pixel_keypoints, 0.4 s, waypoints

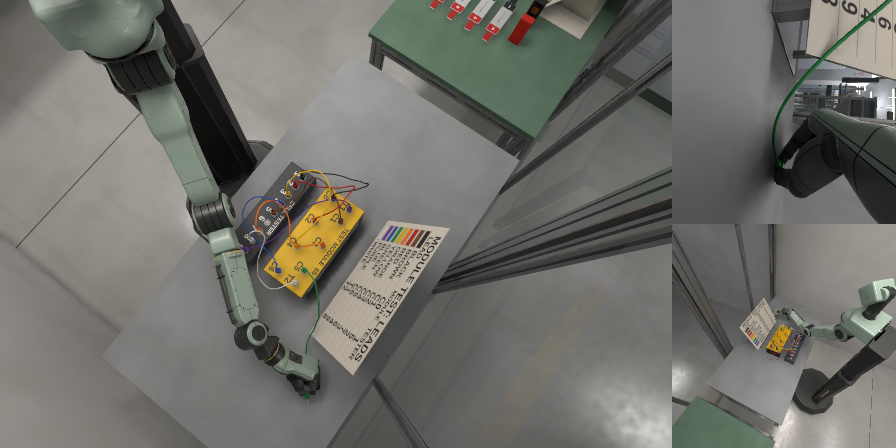R -86 487 1195, 8 90 42, 100 -7 -3, 0, tips 17 43 148, 22 68 150, 8 53 81, -13 49 73. Base. Camera 1289, 0 -22 -98

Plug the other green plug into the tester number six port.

R462696472464741478471740478t508531487i506468484m500500496r500502495 B500500500
